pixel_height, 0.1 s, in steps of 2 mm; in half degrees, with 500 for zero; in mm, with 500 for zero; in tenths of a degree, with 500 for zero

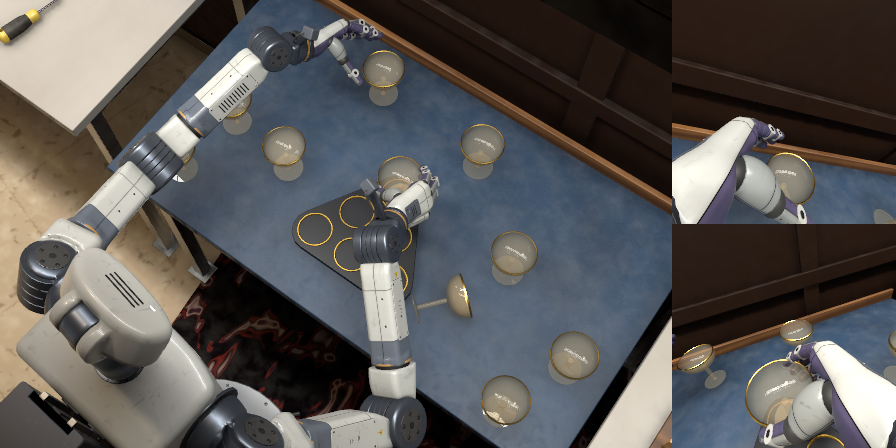R 48 1656 775, -25 67 70, 94 0 34, 79, tips 14 1 125, 21 97 125, 4 92 125, -12 89 122, -28 91 109. L -11 1642 1052, 75 61 -26, -33 0 -95, 96, tips 15 13 123, 21 -104 125, 4 -106 125, -13 -107 122, -28 -104 102. Base. Camera 2560, -4 92 38, 100 5 0

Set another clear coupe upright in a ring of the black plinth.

R398174445501500500485t501512501i499489501m500499500r500500500l500500500 L365054455500499500500t500500500i500498500m500500500r500499499l500500500 B500500500
